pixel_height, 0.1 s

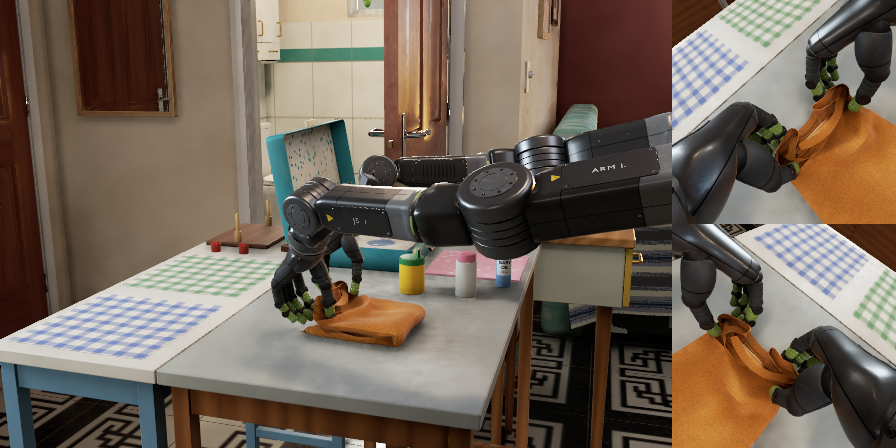R 6 412 1302, 19 93 -32, -98 20 1, 23, tips 15 28 124, 21 66 125, 4 66 125, -13 67 121, -28 68 109. L -34 415 1203, 36 93 10, 72 -20 -67, 23, tips 15 -28 124, 21 -66 125, 4 -65 125, -13 -66 121, -28 -68 110. Base. Camera 460, 0 22 98, 100 2 0

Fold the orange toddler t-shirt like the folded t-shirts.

R342289048500500500502t500497500i500503500m500503500r501502500l501503500 L319308046500500500502t500502500i500498500m500497500r500497500l500498499
